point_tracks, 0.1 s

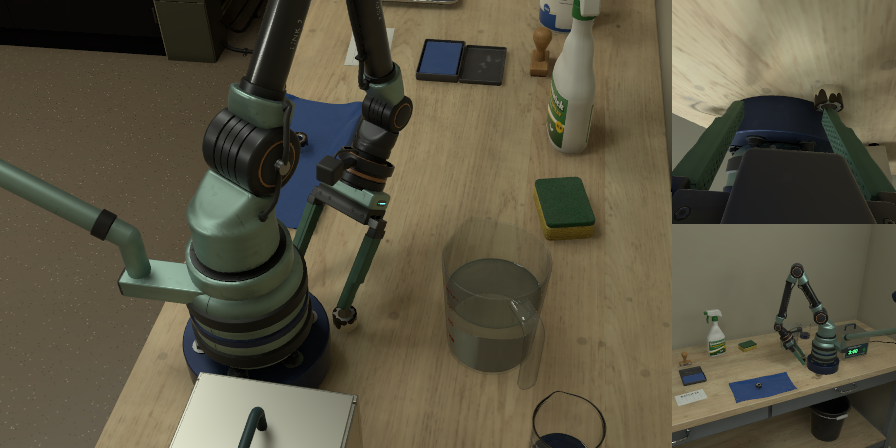R -21 73 1072, -35 91 24, 74 42 -52, 80. Camera 825, -7 -73 -69
0: (352.4, 194.2, 1.043)
1: (290.0, 263.5, 1.097)
2: (348.0, 299.8, 1.046)

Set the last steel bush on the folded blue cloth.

0: (364.3, 197.6, 1.032)
1: (301.8, 263.4, 1.093)
2: (353.1, 302.8, 1.039)
